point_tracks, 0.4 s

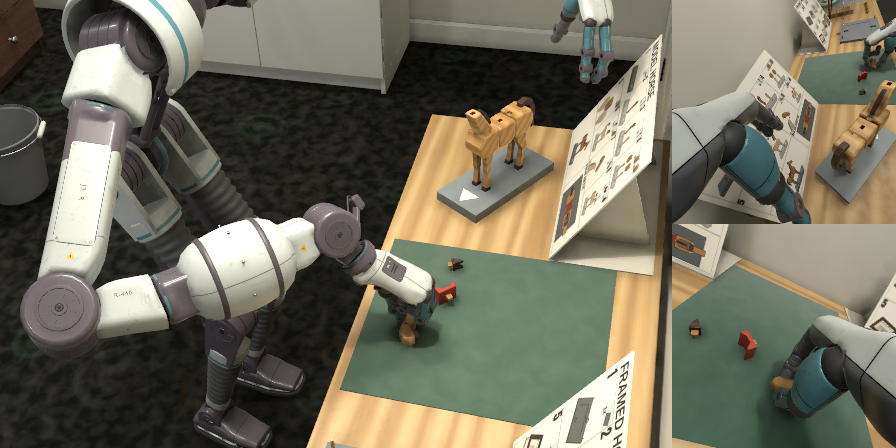R 133 164 1713, 13 65 75, 91 22 -35, 2, tips 21 42 152, 24 76 154, 9 54 81. L 473 -338 1905, -16 74 65, -29 -66 69, 119, tips 21 14 152, 30 -130 154, 6 -130 154. Camera 1290, -7 -75 -66
0: (404.2, 273.5, 1.623)
1: (403.4, 312.9, 1.717)
2: (415.1, 316.1, 1.709)
3: (0.021, 0.042, 0.152)
4: (0.024, 0.076, 0.154)
5: (0.009, 0.054, 0.081)
10: (592.1, -0.4, 1.827)
11: (556.5, 35.1, 1.953)
12: (588.6, 72.9, 1.857)
13: (0.021, 0.014, 0.152)
14: (0.030, -0.130, 0.154)
15: (0.006, -0.130, 0.154)

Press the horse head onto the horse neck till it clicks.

0: (408.9, 250.4, 1.615)
1: (406.1, 296.3, 1.701)
2: (417.0, 298.3, 1.695)
3: (0.024, 0.067, 0.143)
4: (0.028, 0.052, 0.144)
5: (0.009, 0.055, 0.079)
13: (0.021, 0.013, 0.152)
